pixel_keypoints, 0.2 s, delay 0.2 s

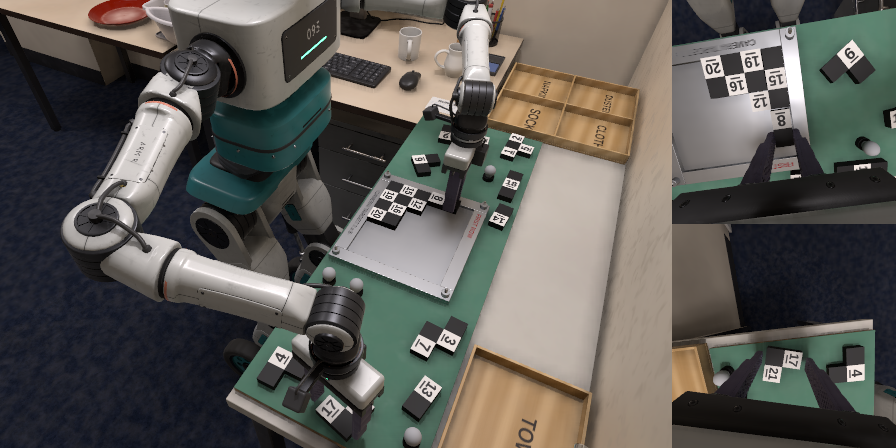R 3 291 750, 1 69 72, -74 -48 48, 78. L 259 -53 1073, 0 69 72, 46 -64 61, 32. Base. Camera 788, -1 -69 -72

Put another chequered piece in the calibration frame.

R500722500 L623403506617457504609475508 B500500500
